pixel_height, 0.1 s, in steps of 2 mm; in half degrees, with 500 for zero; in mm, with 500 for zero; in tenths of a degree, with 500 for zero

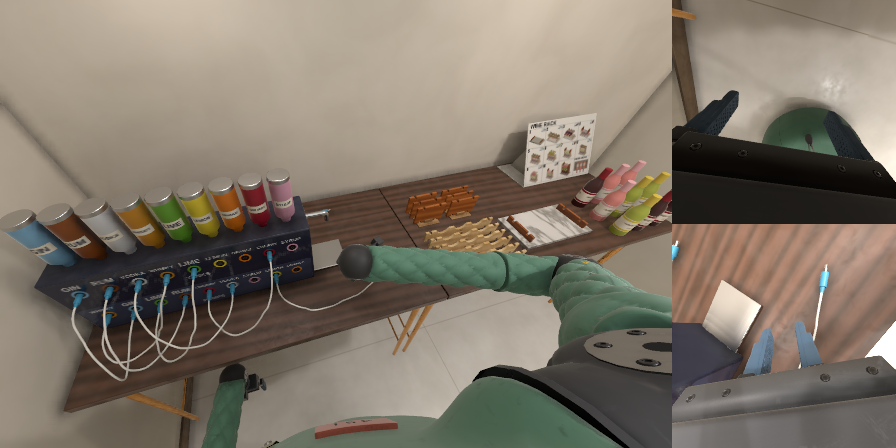R 68 692 466, 9 86 50, 86 18 -47, 29. L -342 1180 218, 0 100 0, 96 0 28, 110. Base. Camera 1609, 0 72 69, 100 0 0

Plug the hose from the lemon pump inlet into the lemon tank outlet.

R365267454497514492504 L248391215 B500500500
